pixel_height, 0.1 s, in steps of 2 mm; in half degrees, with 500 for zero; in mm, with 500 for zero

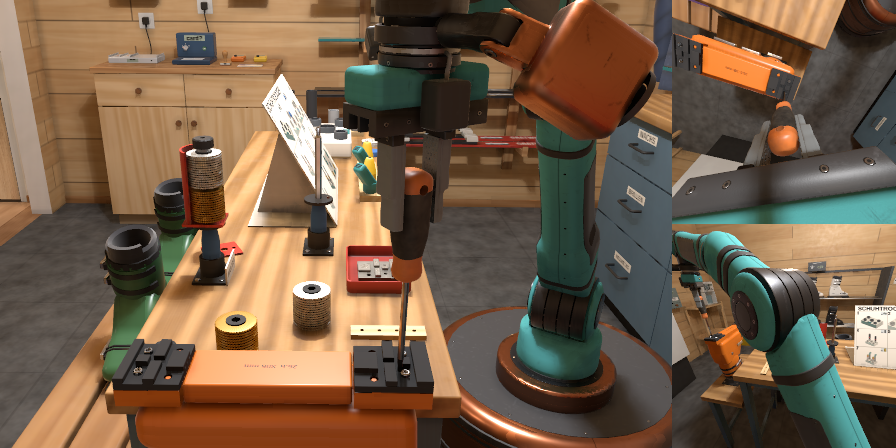R 66 181 481, 1 100 -2, 86 0 51, 31. Camera 1292, 0 37 93, 100 -1 0

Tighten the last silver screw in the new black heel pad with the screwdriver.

R409209556499568500490
